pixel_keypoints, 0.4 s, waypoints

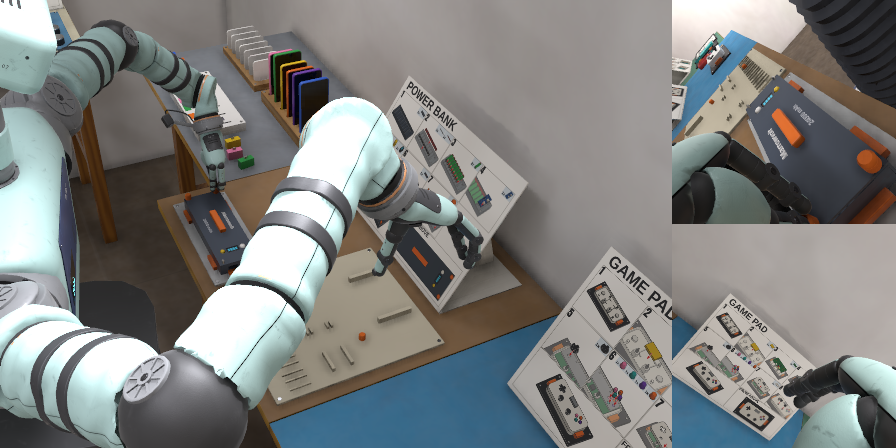R 96 41 860, -2 77 63, 97 -14 20, 81, tips 13 -10 103, 18 89 104, 3 89 105. L -262 -85 1700, -2 77 63, -44 -58 69, 0, tips 11 -33 105, 20 -43 106, 5 -46 105. Base. Camera 1064, 2 -77 -63

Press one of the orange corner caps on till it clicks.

R598423501544565501629545501 L375375501378439501381447501t502488496i498506498m500505498 B500500500
